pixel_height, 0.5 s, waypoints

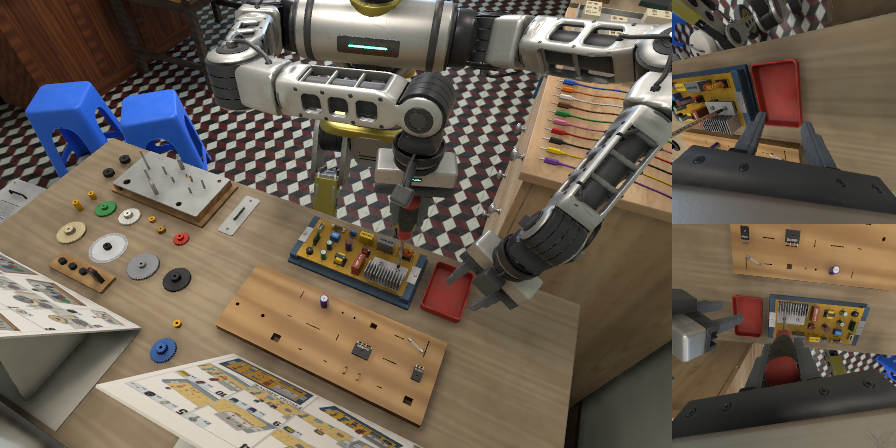R 103 497 422, 0 100 0, -99 0 13, 29. L 212 622 356, -31 94 15, 64 32 -70, 50. Base. Camera 673, -2 77 64, 100 2 0

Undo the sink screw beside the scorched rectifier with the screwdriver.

R406218172500557500471 L465290051 B500500500
